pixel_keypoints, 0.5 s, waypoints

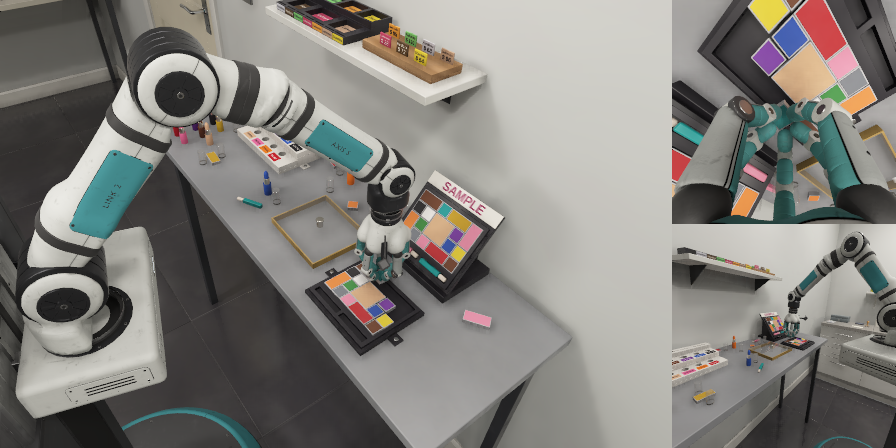R 95 96 1044, -1 74 67, -51 -58 64, 16, tips 0 -18 146, 17 -5 146, 8 13 145, -8 13 144, -17 -5 146. Base. Camera 826, 0 -74 -67

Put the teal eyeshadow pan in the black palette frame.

R548507502548577503541562500t500502500i497501499m500498500r500499500l504501498 B500500500
